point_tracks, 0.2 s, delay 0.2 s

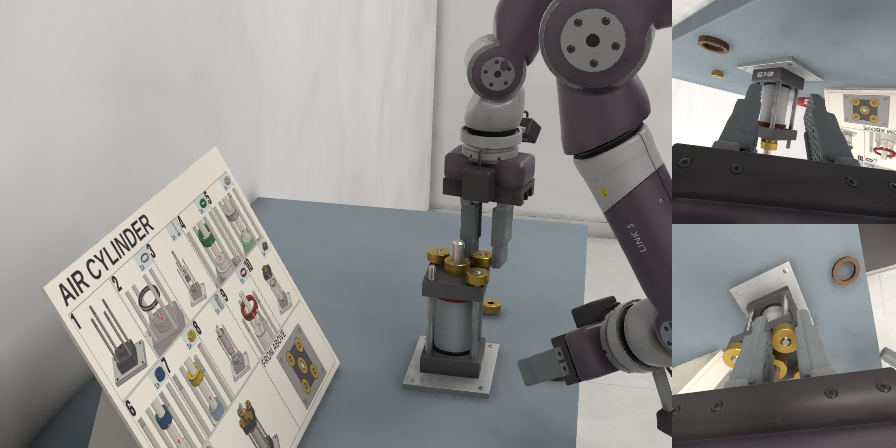R 176 34 1324, 0 94 35, 89 16 -42, 25. L 227 149 1188, -44 29 85, -85 18 -50, 42. Base. Camera 633, 1 -94 -35
0: (489.0, 154.7, 1.282)
1: (466.3, 248.7, 1.334)
2: (502.2, 255.0, 1.315)
10: (622.9, 340.4, 1.086)
11: (526.5, 370.9, 1.173)
12: (570.4, 356.6, 1.204)
base: (0.000, 0.000, 0.000)

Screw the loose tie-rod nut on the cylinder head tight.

0: (494.4, 156.4, 1.276)
1: (487.3, 250.9, 1.327)
2: (491.7, 257.4, 1.308)
10: (623.0, 340.0, 1.087)
11: (526.5, 370.7, 1.173)
12: (570.4, 356.5, 1.204)
